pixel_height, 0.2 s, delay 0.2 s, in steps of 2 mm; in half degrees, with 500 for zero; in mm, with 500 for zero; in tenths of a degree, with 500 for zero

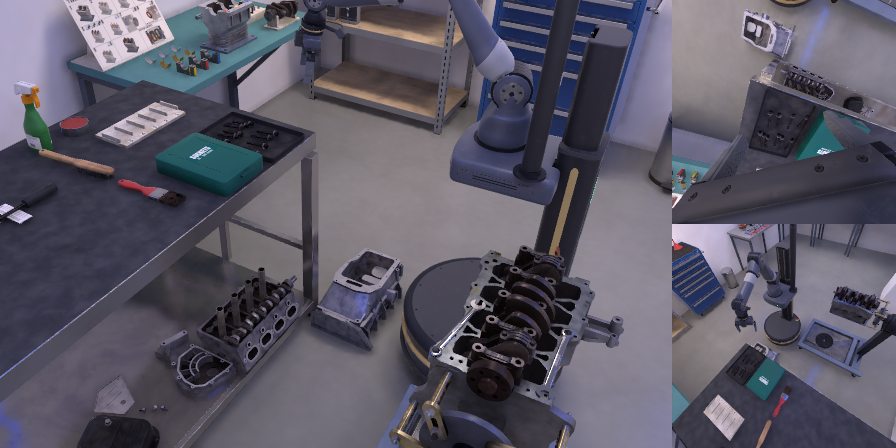R -77 797 1839, -16 99 4, 12 6 -99, 110. Base. Camera 1864, 1 60 80, 100 -2 0

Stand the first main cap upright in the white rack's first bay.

R322067541491560484500 B500500500
